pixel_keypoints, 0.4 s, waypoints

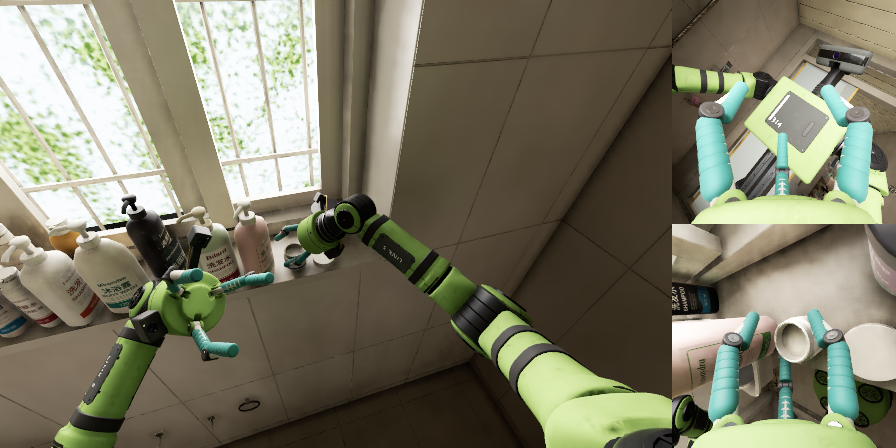R -112 60 705, -65 35 68, 67 -16 72, 63. L -112 84 321, 75 -20 -63, -59 -63 -50, 88. Camera 550, 0 -76 -65

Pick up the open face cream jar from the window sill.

R504424284451467314477463312 L385621568362546603443622484
